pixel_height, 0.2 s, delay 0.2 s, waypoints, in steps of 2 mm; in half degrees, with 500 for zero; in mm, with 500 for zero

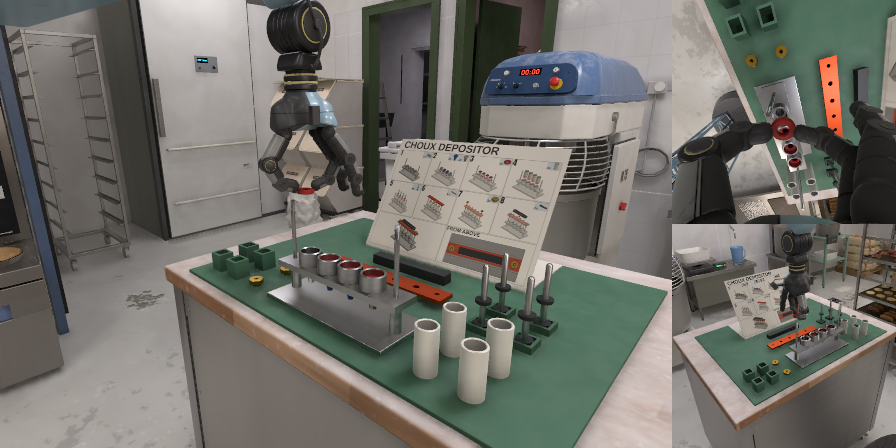R -61 159 775, 0 100 0, 90 0 43, 24, tips 0 -26 158, 30 94 177, 0 22 160, -30 94 176. Camera 1277, -1 28 96, 100 2 0

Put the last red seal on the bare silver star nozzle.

R310240513500513500486t500508496i500500500m500489494r500500500
